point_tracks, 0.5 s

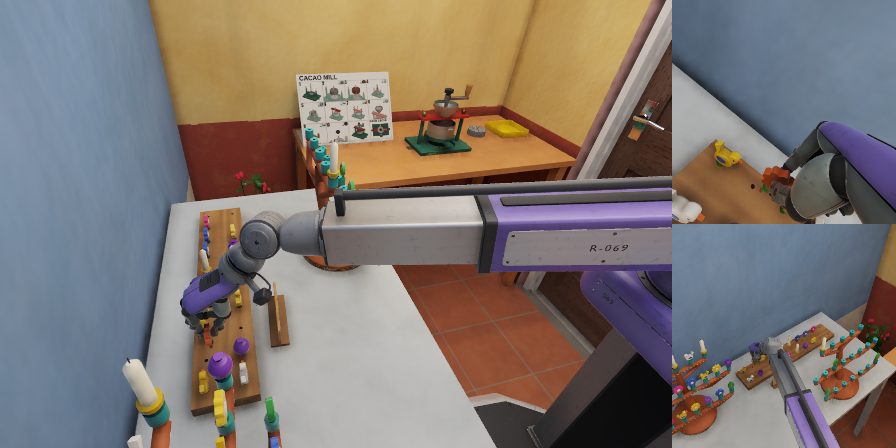R -233 198 663, -7 80 59, -96 10 -25, 0, tips 16 42 122, 16 62 122, 6 36 83, -8 28 66, -16 31 57. Base. Camera 1468, 4 -80 -60
0: (199.3, 284.2, 0.592)
1: (214.8, 328.7, 0.666)
2: (203.4, 330.6, 0.661)
3: (0.016, 0.042, 0.122)
4: (0.016, 0.062, 0.122)
5: (0.006, 0.036, 0.083)
6: (-0.008, 0.028, 0.066)
7: (-0.016, 0.031, 0.057)
base: (0.000, 0.000, 0.000)

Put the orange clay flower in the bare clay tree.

0: (251.3, 230.8, 0.590)
1: (260.6, 281.6, 0.663)
2: (249.4, 283.1, 0.658)
3: (0.017, 0.059, 0.115)
4: (0.018, 0.050, 0.119)
5: (0.007, 0.035, 0.078)
6: (-0.008, 0.029, 0.064)
7: (-0.016, 0.031, 0.058)
